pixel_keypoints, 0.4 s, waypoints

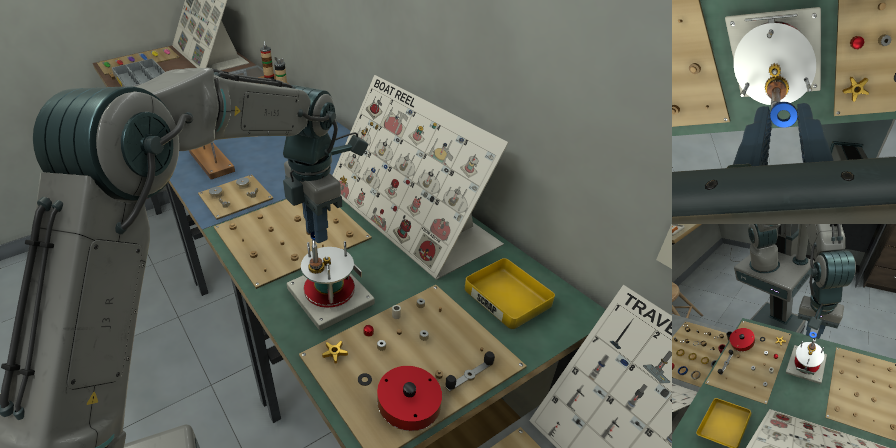R -34 11 902, 5 80 60, 51 50 -70, 23. Camera 731, -5 -79 -61

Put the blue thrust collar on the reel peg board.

R540514460535589461547606467
